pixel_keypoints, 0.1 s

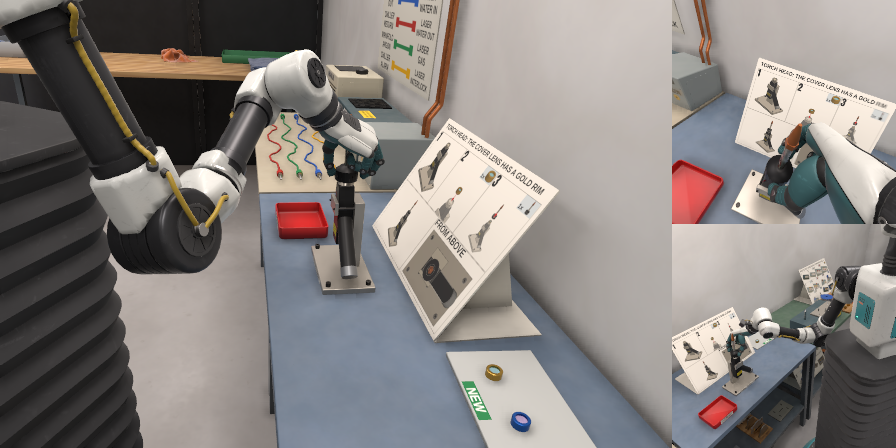R 22 -100 897, -12 66 74, 98 -2 17, 43, tips 15 18 124, 23 76 125, 7 76 125, -10 40 66, -21 39 60. Base. Camera 507, 6 -90 -43

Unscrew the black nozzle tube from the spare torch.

R508337504495416515525422489t500499500i500500500m500500500r500500500l500500500 B500500500
